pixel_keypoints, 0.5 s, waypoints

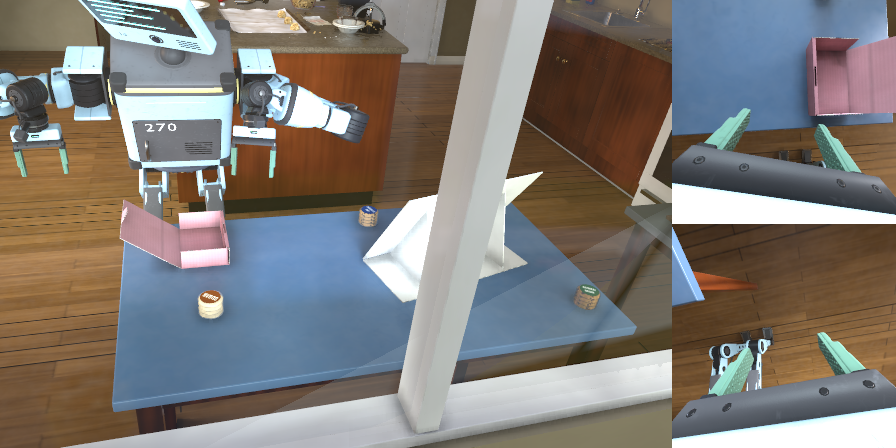R -774 -144 1508, -6 85 52, -96 11 -28, 90. L -227 -142 1547, -7 99 12, -100 -6 -5, 90. Base. Camera 882, 8 -84 -53

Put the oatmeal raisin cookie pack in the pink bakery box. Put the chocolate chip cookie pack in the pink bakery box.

R201354498231416497189418501 L419353505397418504437420507 B500500500
